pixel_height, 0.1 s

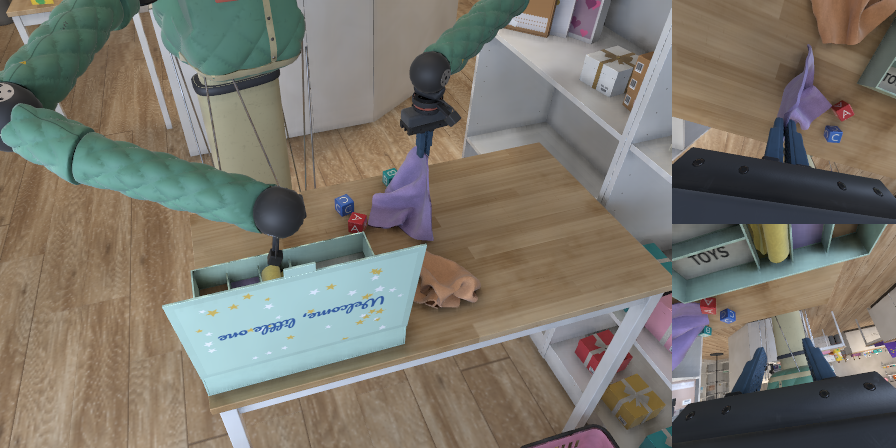R -165 722 812, -21 64 74, -96 -1 -27, 50. L 181 762 1062, 0 100 0, -93 0 -37, 5. Base. Camera 962, -3 68 73, 100 4 0

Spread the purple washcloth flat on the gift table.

R271211240 L420137241500500500495 B500500500
